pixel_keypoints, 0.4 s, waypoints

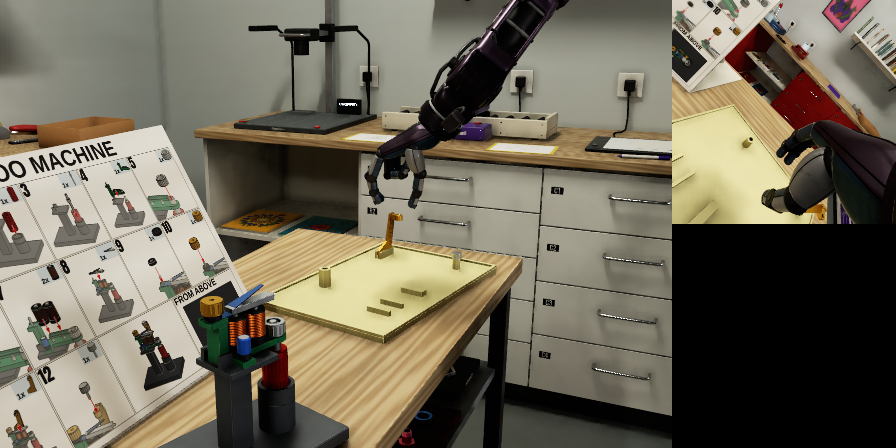R 88 -38 1096, -4 96 29, -93 -15 35, 38, tips 12 14 105, 20 65 105, 6 65 106, -8 34 55, -18 33 50. Base. Camera 402, 0 -96 -27

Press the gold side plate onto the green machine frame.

R569353630580465624548454633t500500500i499500501m500500500r500500499l500500500 B500500500
